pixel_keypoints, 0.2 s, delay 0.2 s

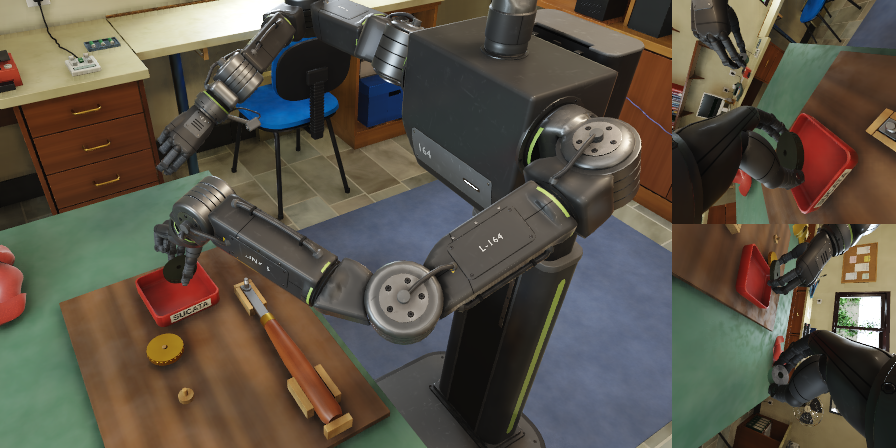R -307 -113 1053, -69 47 56, -21 61 -77, 21, tips 13 22 104, 20 56 106, 5 55 105, -8 36 47, -18 35 43. L -254 71 934, -26 83 49, 45 56 -70, 48, tips 12 -9 104, 20 -70 105, 5 -70 105, -9 -36 47, -18 -35 43. Base. Camera 723, 1 -78 -62

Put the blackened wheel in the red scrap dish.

R370353500338402494331412505t501510497i499493498m499497499r500500500l500499501 L347481509343587515334557503t500481497i499509499m500512497r500501500l500500500
